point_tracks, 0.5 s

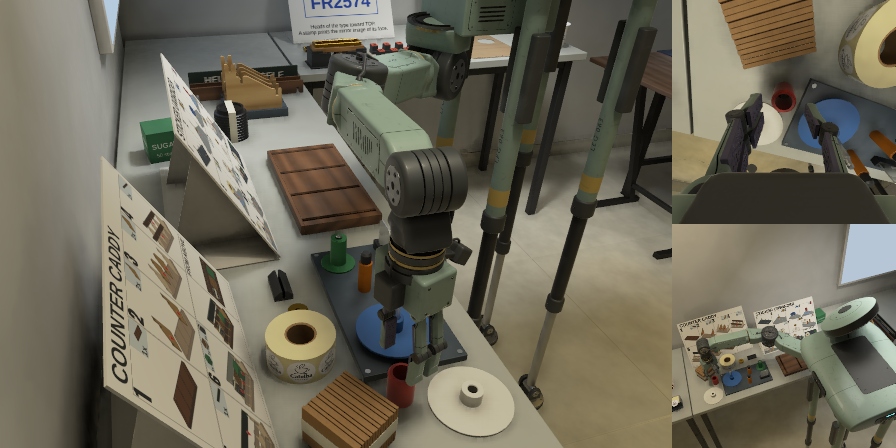R 88 161 714, -2 84 55, -58 -46 68, 54. Base. Camera 612, 2 -84 -55
0: (412.6, 275.9, 0.648)
1: (423.9, 368.2, 0.688)
2: (385.4, 332.6, 0.739)
base: (0.000, 0.000, 0.000)

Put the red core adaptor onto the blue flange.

0: (410.6, 300.2, 0.667)
1: (421.5, 388.7, 0.708)
2: (384.0, 352.8, 0.758)
